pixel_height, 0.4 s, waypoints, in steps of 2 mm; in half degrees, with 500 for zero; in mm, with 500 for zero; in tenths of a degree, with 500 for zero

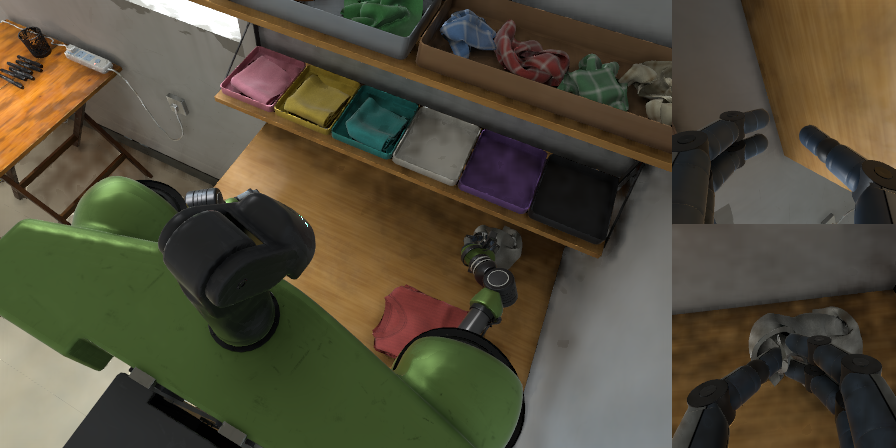R 440 1105 592, 40 55 73, 88 1 -48, 0, tips 0 -7 146, 12 10 148, -12 6 147. L -219 1045 673, 53 57 63, -53 80 -28, 24, tips 0 21 145, 12 -20 146, -12 -20 147. Base. Camera 2017, 1 86 50, 100 -1 0

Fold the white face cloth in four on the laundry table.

R461233472509482496500t500520489i500483492m500486493 L255203486500500500501t500500500i500500500m500500500 B500500500
